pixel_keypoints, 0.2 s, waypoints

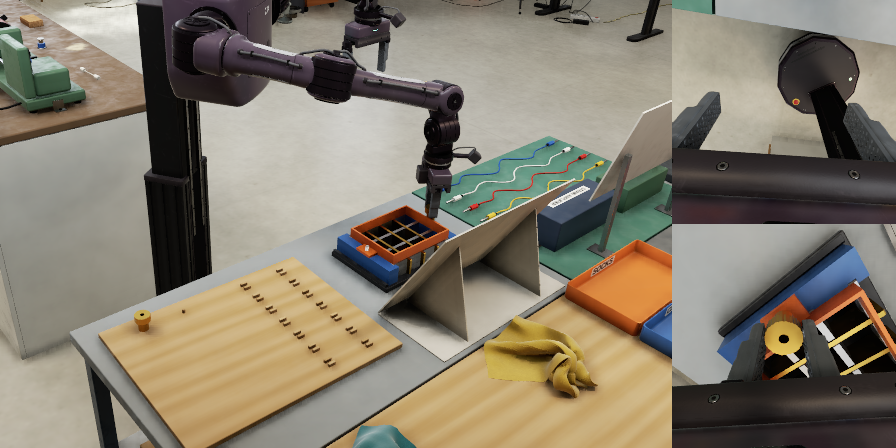R 233 -38 1742, -5 85 52, 13 53 -84, 31. L 70 -370 1733, -4 85 52, -71 34 -61, 110. Base. Camera 962, 5 -85 -52

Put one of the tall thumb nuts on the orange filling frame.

R599411501595474493592479508 L531198500509280500545263500 B500500500
